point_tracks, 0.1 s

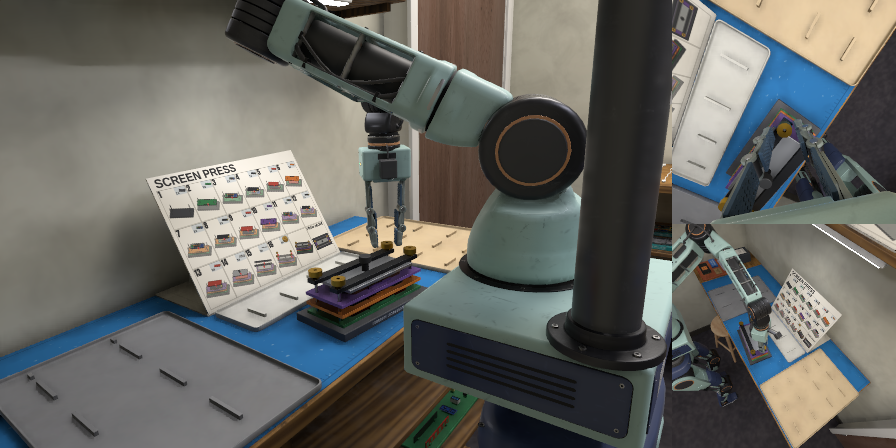R 104 24 1018, 5 96 28, 99 -7 7, 37. Base. Camera 430, -5 -96 -28
0: (383.7, 177.4, 0.985)
1: (371.6, 235.4, 1.016)
2: (398.5, 233.3, 1.020)
base: (0.000, 0.000, 0.000)

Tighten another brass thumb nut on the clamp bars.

0: (383.5, 173.4, 0.982)
1: (374.1, 233.4, 1.001)
2: (395.6, 228.0, 1.030)
